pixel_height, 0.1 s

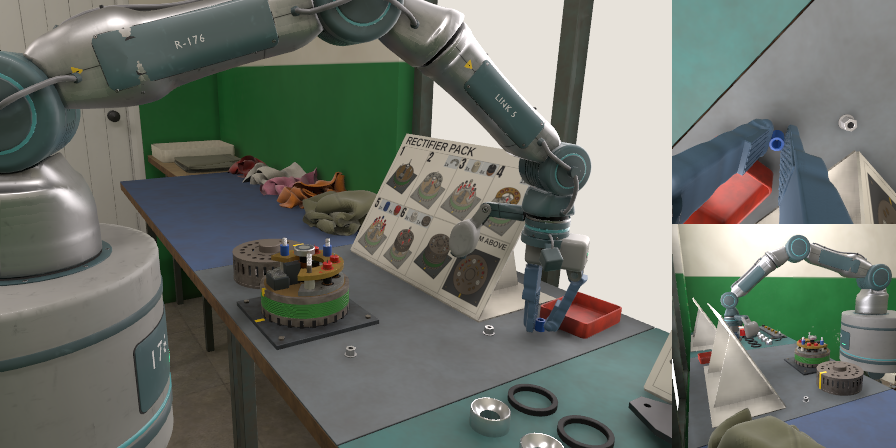R 316 378 766, 0 100 0, -86 0 51, 14. Camera 399, 0 27 96, 100 0 0

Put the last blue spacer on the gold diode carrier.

R535312037500504500496
